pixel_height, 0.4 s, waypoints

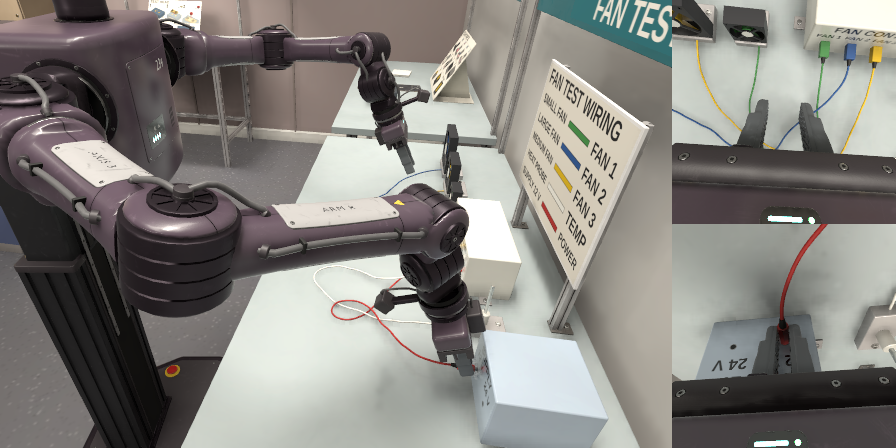R 212 531 424, 38 92 -6, 16 0 99, 10. L 188 429 927, 45 89 -7, -15 0 -99, 32. Base. Camera 587, 1 55 84, 100 -2 0

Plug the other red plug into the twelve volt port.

R473363056500500499490 L409164157 B500500500
